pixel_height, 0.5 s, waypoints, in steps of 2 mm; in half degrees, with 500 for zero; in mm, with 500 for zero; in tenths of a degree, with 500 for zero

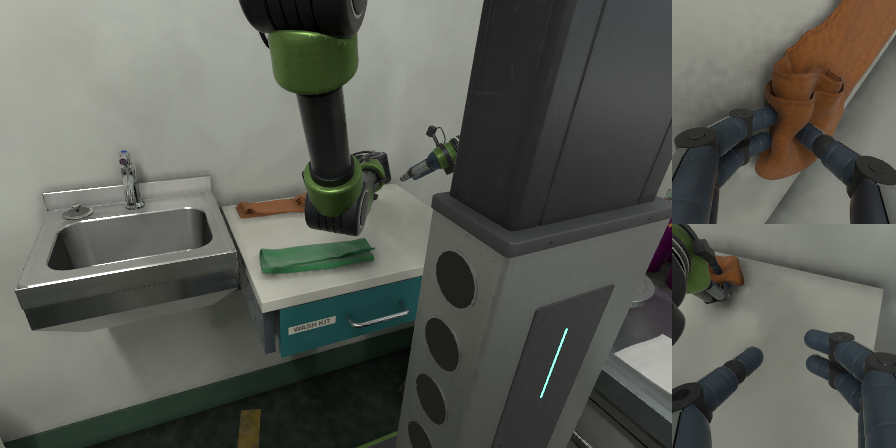R 219 388 1060, -58 64 51, 66 0 75, 34, tips 0 -26 146, 12 25 147, -12 25 147. L -33 495 1108, -43 82 37, -70 -57 44, 16, tips 0 18 146, 12 -14 146, -12 -16 146. Base. Camera 1337, 2 46 89, 100 -4 0

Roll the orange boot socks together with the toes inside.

R410174475500500500501t500500500i500499500m500500500 L315198423507498508484t500490500i500508501m500509501 B500500500
